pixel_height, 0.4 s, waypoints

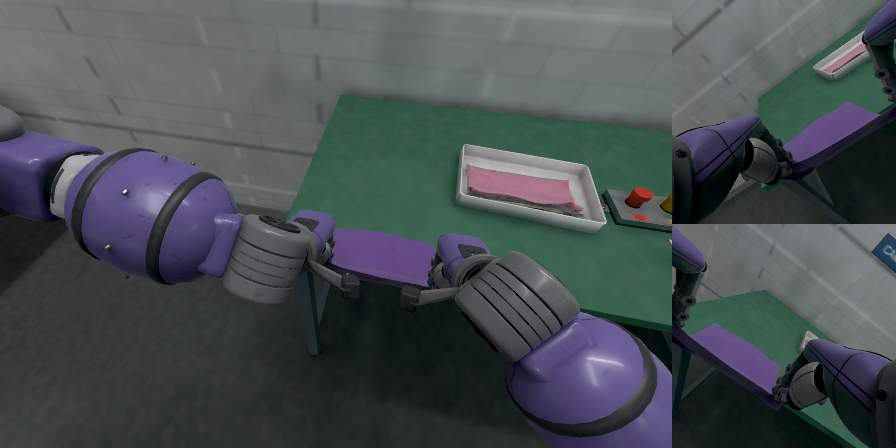R 161 425 237, 2 99 10, 21 -10 97, 0, tips 16 43 124, 24 48 125, 7 49 126, -11 43 55. L -25 427 279, 2 99 10, -21 10 -97, 0, tips 17 -45 124, 26 -50 126, 6 -47 125, -10 -43 56. Base. Head 12 50. Camera 542, 0 77 64, 100 0 0

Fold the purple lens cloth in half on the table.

R438260124497500501500t506544472i492479489m496477484r500500500 L324240123498500500500t505460473i490524487m497521485r500501501
